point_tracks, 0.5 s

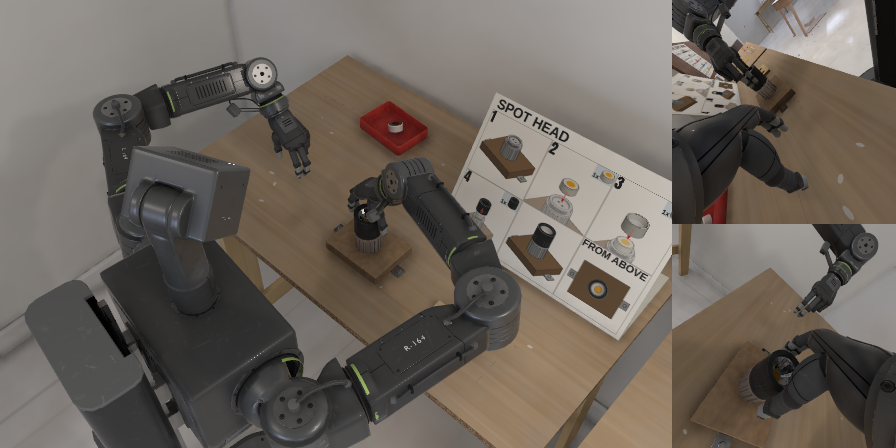R 64 -12 1392, 5 65 76, -63 -57 53, 74, tips 13 -4 105, 20 83 106, 6 83 105, -8 34 55, -18 33 50. L -99 -132 1537, 4 66 75, -65 -56 52, 64, tips 12 -1 105, 20 -77 105, 5 -78 105, -8 -34 55, -18 -33 50. Base. Camera 1156, -5 -65 -76
0: (366.6, 173.9, 1.301)
1: (383.7, 230.9, 1.366)
2: (352.4, 203.8, 1.417)
3: (0.013, -0.004, 0.105)
4: (0.020, 0.083, 0.106)
5: (0.006, 0.083, 0.105)
6: (-0.008, 0.034, 0.055)
7: (-0.018, 0.033, 0.050)
10: (283.9, 119.7, 1.447)
11: (277.7, 152.4, 1.559)
12: (301.4, 172.3, 1.515)
13: (0.012, -0.001, 0.105)
14: (0.020, -0.077, 0.105)
15: (0.005, -0.078, 0.105)
16: (-0.008, -0.034, 0.055)
17: (-0.018, -0.033, 0.050)
base: (0.000, 0.000, 0.000)

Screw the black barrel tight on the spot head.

0: (367.0, 173.5, 1.301)
1: (391.2, 219.4, 1.385)
2: (343.8, 213.6, 1.400)
4: (0.020, 0.083, 0.105)
6: (-0.009, 0.034, 0.054)
10: (283.8, 119.7, 1.447)
11: (277.6, 152.4, 1.559)
12: (301.3, 172.3, 1.515)
16: (-0.008, -0.034, 0.056)
17: (-0.018, -0.033, 0.049)
